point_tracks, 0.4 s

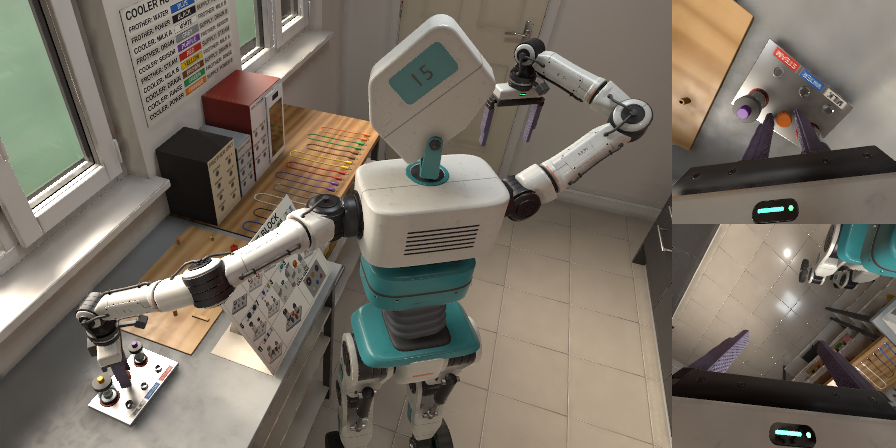R 497 -251 1453, -3 76 65, -98 10 -16, 128. L -537 384 1254, -3 76 65, 38 61 -69, 38. Base. Camera 1156, 3 -76 -65
0: (514.6, 100.1, 1.375)
1: (526.9, 135.8, 1.465)
2: (480.4, 139.6, 1.441)
10: (111.1, 346.1, 1.176)
11: (124.7, 383.8, 1.234)
12: (122.9, 364.8, 1.274)
base: (0.000, 0.000, 0.000)

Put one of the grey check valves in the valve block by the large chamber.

0: (514.6, 100.2, 1.375)
1: (526.9, 135.8, 1.465)
2: (480.4, 139.6, 1.441)
10: (106.9, 337.5, 1.153)
11: (121.0, 376.4, 1.211)
12: (119.3, 357.3, 1.252)
